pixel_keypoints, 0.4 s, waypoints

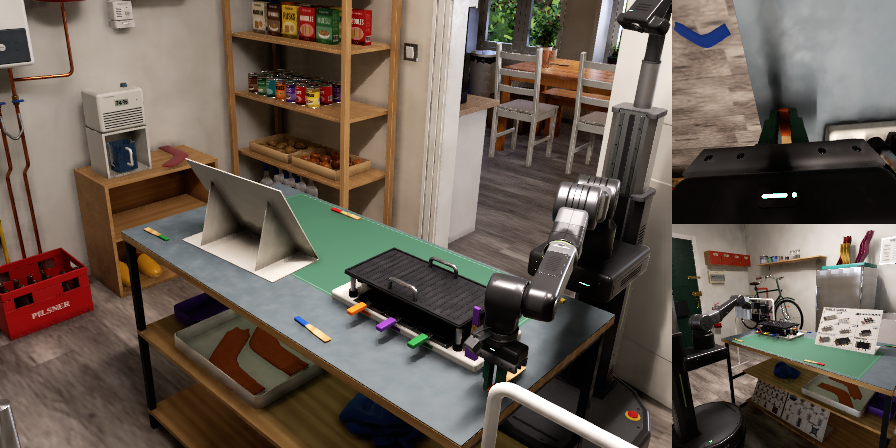R 331 343 1340, -1 91 41, -70 -30 65, 15. Base. Camera 875, 1 -92 -40

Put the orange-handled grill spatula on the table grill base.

R717595494710675493702670486 B500500500
